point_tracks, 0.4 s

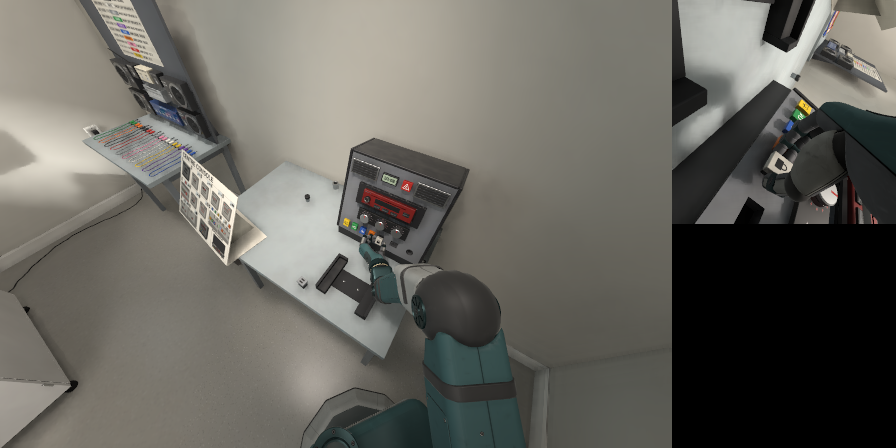R 158 67 839, 54 -41 73, -82 -43 37, 23, tips 15 27 125, 21 66 125, 4 65 124. Base. Head 70 51. Camera 786, 0 -63 -78
0: (362.6, 257.7, 0.752)
1: (382.3, 243.5, 0.831)
2: (372.0, 238.3, 0.847)
3: (0.015, 0.027, 0.125)
4: (0.021, 0.066, 0.125)
5: (0.004, 0.065, 0.124)
base: (0.000, 0.000, 0.000)
head: (1.229, 0.891)

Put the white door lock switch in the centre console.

0: (362.5, 257.6, 0.752)
1: (384.3, 244.4, 0.829)
2: (370.0, 237.2, 0.851)
3: (0.015, 0.021, 0.124)
4: (0.021, 0.074, 0.125)
5: (0.004, 0.079, 0.126)
base: (0.000, 0.000, -0.001)
